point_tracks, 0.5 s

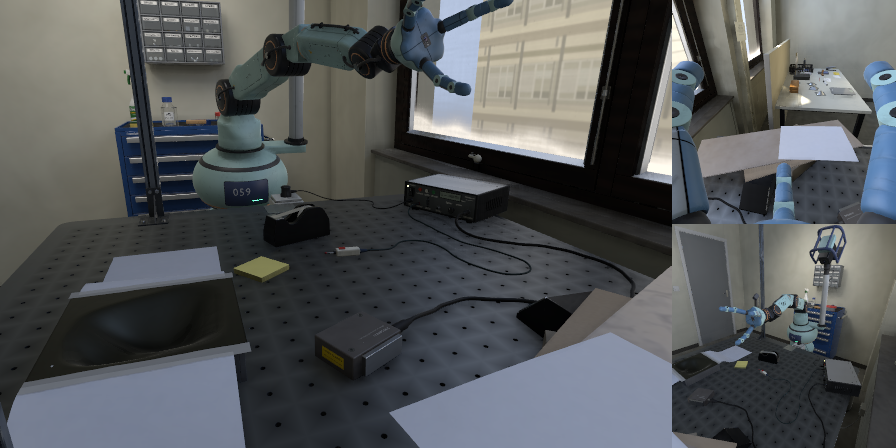R 182 -276 596, 44 22 -87, -76 61 -23, 142, tips 0 -82 147, 71 41 147, -71 41 147. Camera 338, 0 -95 -30
0: (413.2, 41.0, 0.701)
1: (502.6, -0.3, 0.615)
2: (423.0, 57.1, 0.578)
3: (0.000, -0.082, 0.147)
4: (0.071, 0.041, 0.147)
5: (-0.071, 0.041, 0.147)

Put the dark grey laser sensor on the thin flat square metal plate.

0: (411.4, 73.3, 0.717)
1: (498.2, 37.3, 0.630)
2: (420.6, 95.6, 0.593)
